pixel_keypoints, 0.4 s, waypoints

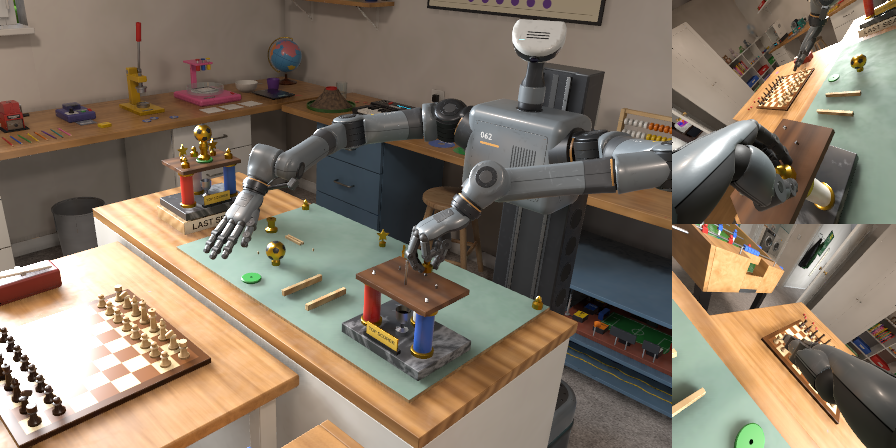R -220 58 1532, -2 91 41, -54 33 -78, 29, tips 59 103 74, 33 143 96, 6 153 101, -22 144 97. L 196 85 1336, -5 92 40, 98 -3 20, 18, tips 18 -30 123, 25 -64 124, 6 -65 124, -14 -43 56. Base. Camera 799, 2 -91 -40

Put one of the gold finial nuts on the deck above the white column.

R408466500416529498405538502t500500500i500500500r500500500 L596486503594562502585563504t502485496i499508498m500507497r500500501 B500500500
